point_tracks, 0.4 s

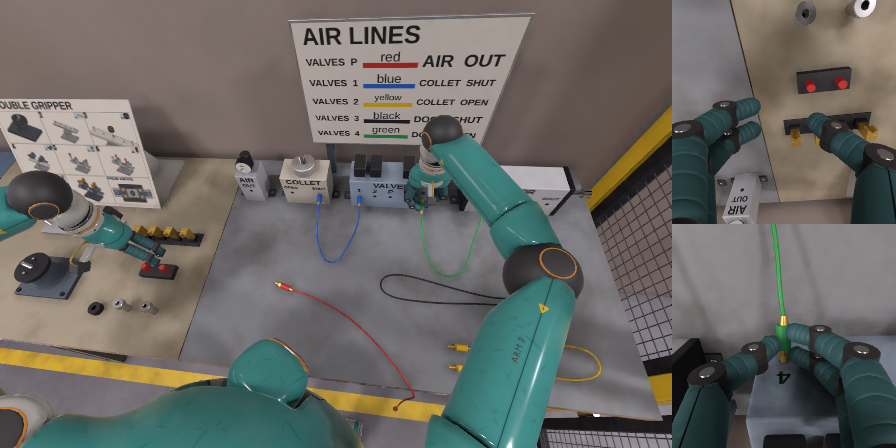R 217 -53 803, 8 48 87, -99 -3 10, 4, tips 0 -11 145, 12 10 145, -12 10 146. L -408 64 677, 11 45 88, -95 -20 22, 40, tips 0 29 145, 12 -28 147, -12 -28 146. Base. Camera 732, -8 -53 -85
0: (430.0, 172.0, 0.698)
1: (426.1, 201.9, 0.802)
2: (416.3, 201.7, 0.804)
3: (0.000, -0.011, 0.145)
4: (0.012, 0.010, 0.145)
5: (-0.012, 0.010, 0.146)
10: (99.5, 228.4, 0.571)
11: (131.1, 250.1, 0.684)
12: (154.3, 256.4, 0.671)
13: (0.000, 0.029, 0.145)
14: (0.012, -0.028, 0.147)
15: (-0.012, -0.028, 0.146)
base: (0.000, 0.000, 0.000)

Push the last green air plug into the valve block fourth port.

0: (429.9, 172.1, 0.699)
1: (425.3, 201.9, 0.803)
2: (417.1, 201.7, 0.805)
3: (0.000, -0.007, 0.144)
4: (0.012, 0.008, 0.145)
5: (-0.012, 0.006, 0.145)
10: (99.6, 228.3, 0.571)
11: (131.2, 250.0, 0.684)
12: (154.3, 256.3, 0.671)
